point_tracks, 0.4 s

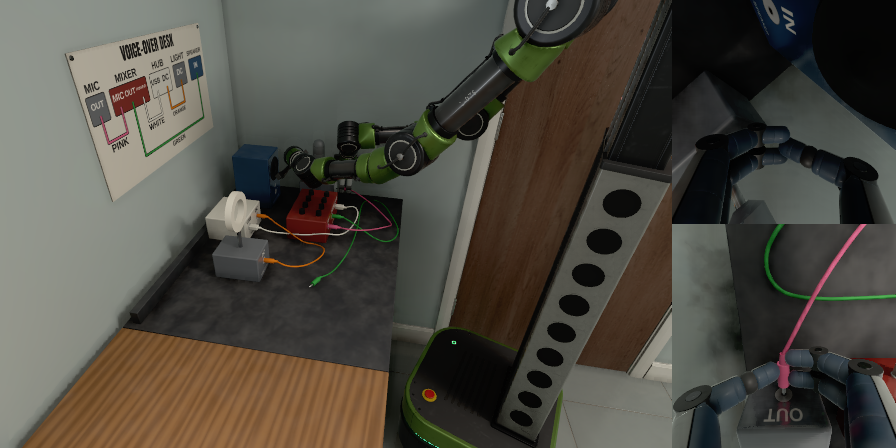R 33 -115 1386, -6 84 55, -9 54 -84, 6, tips 0 -13 128, 12 10 130, -12 10 130. L -132 -195 1365, -8 5 100, -61 -79 -1, 0, tips 0 4 128, 12 -3 130, -12 -2 129. Base. Camera 688, 2 -84 -54
0: (347.0, 158.1, 1.321)
1: (344.7, 188.3, 1.397)
2: (344.2, 191.7, 1.375)
3: (0.000, -0.013, 0.128)
4: (0.012, 0.010, 0.130)
5: (-0.012, 0.010, 0.130)
10: (295.7, 158.8, 1.245)
11: (294.6, 163.9, 1.365)
12: (298.2, 168.5, 1.365)
13: (0.000, 0.004, 0.128)
14: (0.012, -0.003, 0.130)
15: (-0.012, -0.002, 0.129)
base: (0.000, 0.000, 0.000)

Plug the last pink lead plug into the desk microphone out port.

0: (345.1, 157.9, 1.322)
1: (342.8, 188.4, 1.396)
2: (342.3, 191.1, 1.380)
3: (0.000, -0.010, 0.127)
4: (0.012, 0.008, 0.129)
5: (-0.012, 0.007, 0.129)
10: (295.5, 161.0, 1.252)
11: (294.6, 165.9, 1.371)
12: (298.2, 170.5, 1.371)
13: (0.000, 0.001, 0.127)
14: (0.012, -0.001, 0.129)
15: (-0.012, -0.001, 0.129)
